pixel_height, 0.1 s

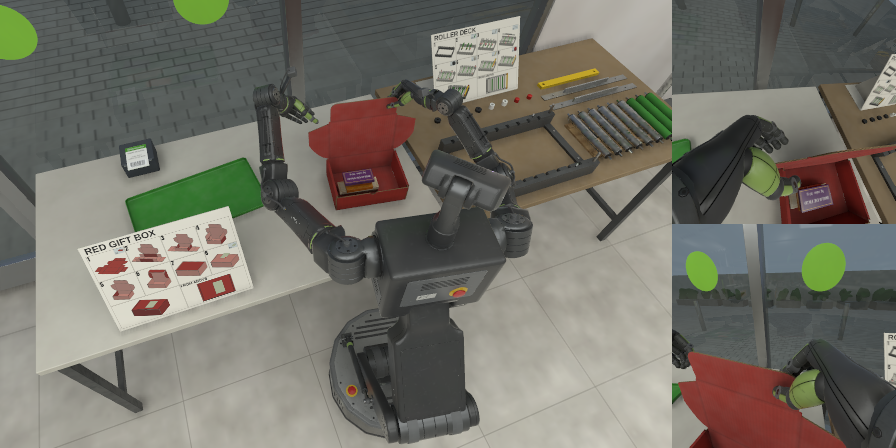R 203 1013 1178, -70 71 9, -20 -31 93, 2, tips 15 35 125, 21 52 126, 4 52 125, -12 50 122, -28 52 110. L -58 1034 1121, 76 65 -6, 27 -40 -88, 51, tips 15 -14 124, 21 -79 125, 4 -80 125, -12 -80 122, -28 -82 109. Base. Camera 1319, 2 83 55, 100 -2 0

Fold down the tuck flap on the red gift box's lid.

R389103304519500505498t506538479i498480490m501493495r500498500l500497500 L311116285500500500501t500500500i500500500m500500500r500500500l500500500 B500500500
